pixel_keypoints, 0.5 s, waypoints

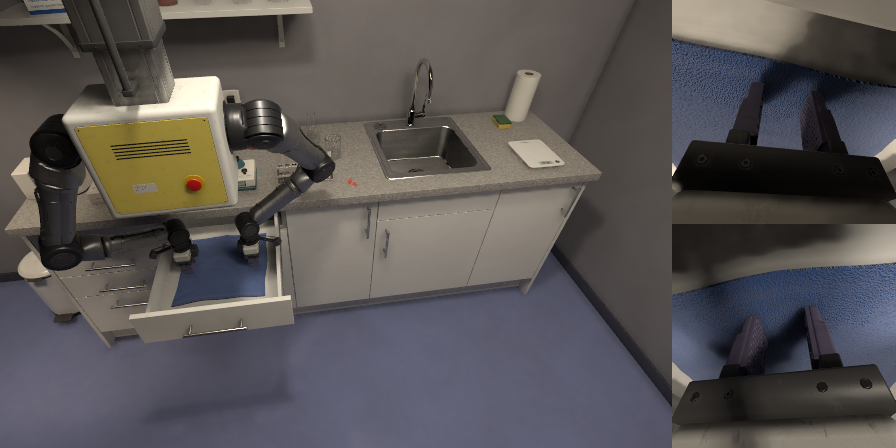R -313 132 1456, 1 74 67, 15 66 -73, 40. L -552 156 1430, 0 74 67, -15 -67 73, 39. Base. Camera 1864, 0 -74 -68

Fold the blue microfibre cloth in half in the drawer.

R413518503418544503418560503 L345529502355553502353571502 B500500500
